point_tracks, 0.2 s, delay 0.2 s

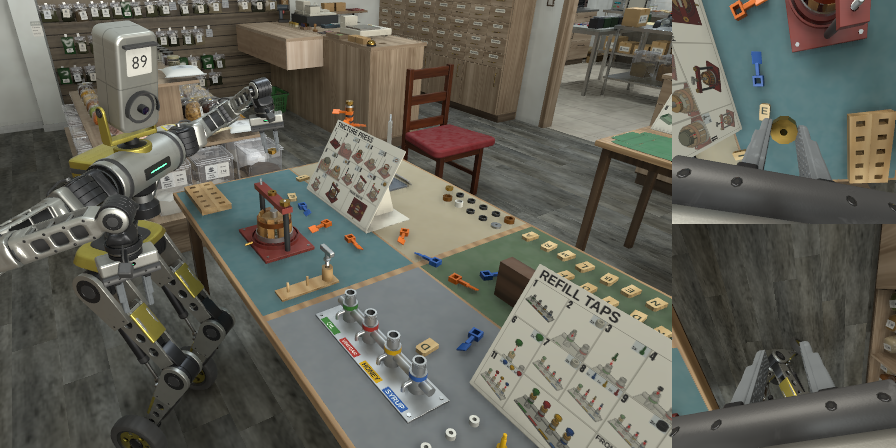R -418 164 1022, 0 88 48, -82 27 -51, 38. L -224 -265 1692, 11 86 49, -98 16 -6, 29. Base. Camera 817, 0 -88 -48
0: (125.2, 252.6, 0.965)
1: (150.8, 296.2, 1.037)
2: (122.4, 306.0, 1.008)
10: (264.3, 113.6, 1.633)
11: (263.7, 148.2, 1.691)
12: (277.7, 146.1, 1.694)
base: (0.000, 0.000, 0.000)

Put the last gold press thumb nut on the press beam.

0: (125.2, 252.6, 0.965)
1: (150.9, 296.2, 1.037)
2: (122.5, 306.0, 1.007)
10: (257.5, 117.9, 1.568)
11: (261.3, 153.1, 1.626)
12: (267.2, 152.5, 1.624)
